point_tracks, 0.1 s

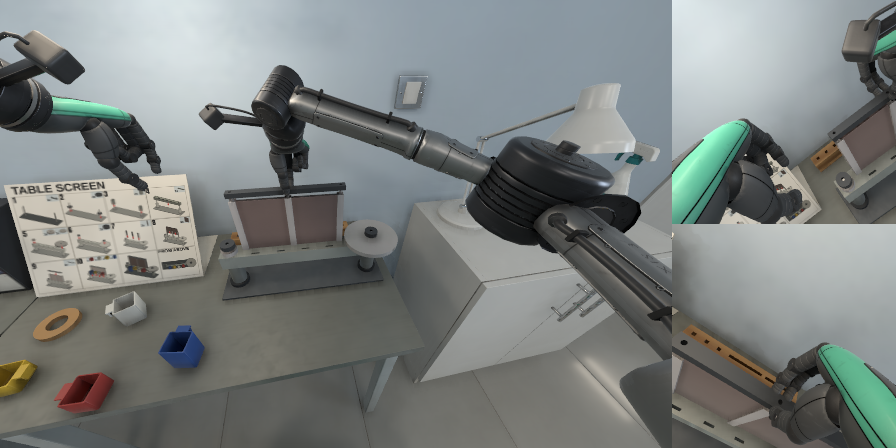R -113 -86 511, -2 78 62, -14 -62 77, 11, tips 15 33 123, 24 58 125, 6 59 124, -11 43 56, -21 42 51. L -312 -82 369, 6 67 74, 4 74 -67, 17, tips 15 -24 125, 15 -69 126, 6 -44 75, -10 -40 66, -21 -39 60. Base. Head -8 30. Camera 552, 2 -79 -62
0: (278.3, 130.9, 0.436)
1: (285.4, 188.9, 0.499)
2: (285.8, 182.3, 0.522)
3: (0.015, 0.033, 0.123)
4: (0.024, 0.058, 0.125)
5: (0.006, 0.059, 0.124)
6: (-0.011, 0.043, 0.056)
7: (-0.021, 0.042, 0.051)
10: (79.6, 93.2, 0.280)
11: (139.7, 180.0, 0.357)
12: (151.6, 166.6, 0.382)
13: (0.015, -0.024, 0.125)
14: (0.015, -0.069, 0.126)
15: (0.006, -0.044, 0.075)
16: (-0.010, -0.040, 0.066)
17: (-0.021, -0.039, 0.060)
base: (0.000, 0.000, 0.000)
head: (-0.139, 0.524)

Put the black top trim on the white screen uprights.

0: (278.4, 132.1, 0.437)
1: (285.5, 188.6, 0.505)
2: (285.8, 184.2, 0.520)
3: (0.016, 0.045, 0.119)
4: (0.023, 0.053, 0.123)
5: (0.006, 0.054, 0.123)
10: (79.5, 93.1, 0.280)
11: (139.7, 179.8, 0.357)
12: (151.5, 166.6, 0.381)
14: (0.015, -0.068, 0.126)
17: (-0.021, -0.039, 0.059)
